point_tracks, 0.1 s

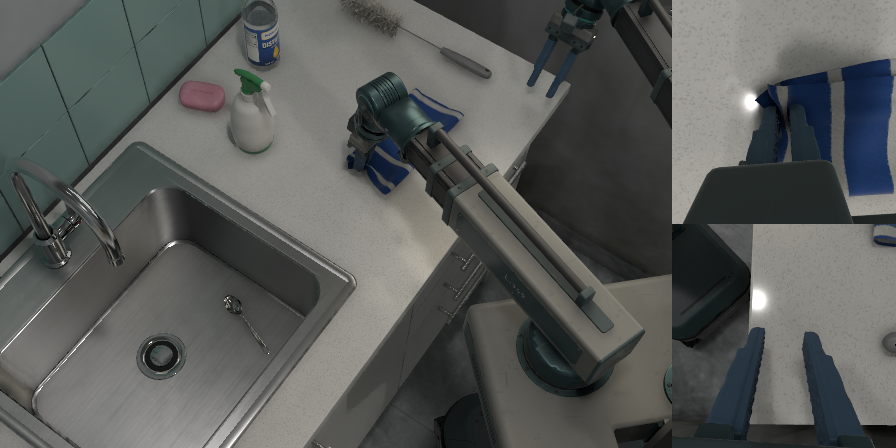R 386 -259 1837, -34 77 54, -78 -55 29, 30. L 48 -114 1792, -11 37 92, 63 -69 35, 9. Camera 2436, 1 -48 -87
0: (571.4, 28.4, 1.772)
1: (552.8, 91.5, 1.830)
2: (530.0, 77.8, 1.844)
10: (370.7, 130.4, 1.681)
11: (366.2, 155.4, 1.797)
12: (356.3, 165.9, 1.787)

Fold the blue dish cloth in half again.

0: (571.2, 28.4, 1.772)
1: (552.6, 91.6, 1.830)
2: (529.9, 77.8, 1.845)
10: (372.1, 129.1, 1.683)
11: (365.9, 155.7, 1.797)
12: (359.0, 163.0, 1.790)
